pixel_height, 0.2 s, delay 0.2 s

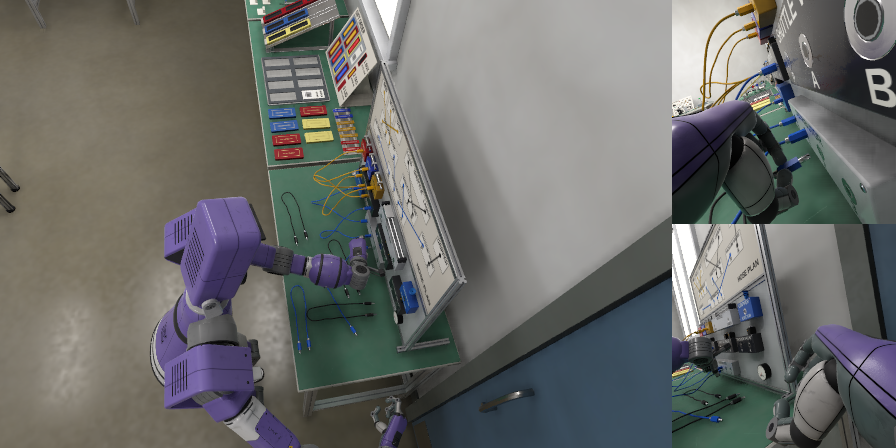R 268 1456 237, -26 50 82, 72 -47 51, 12, tips 18 28 106, 18 66 108, 6 43 74, -10 40 66. L 235 1526 822, 21 87 45, 18 41 -89, 1, tips 18 -34 106, 19 -55 108, 7 -45 63, -10 -43 56. Base. Camera 1576, 7 85 52, 100 -8 0

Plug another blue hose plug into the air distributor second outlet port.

R381401120500500500501t500500500m500500499r500500499 L364248052500498504499t500493497i502508496m500500500r500500500 B500500500
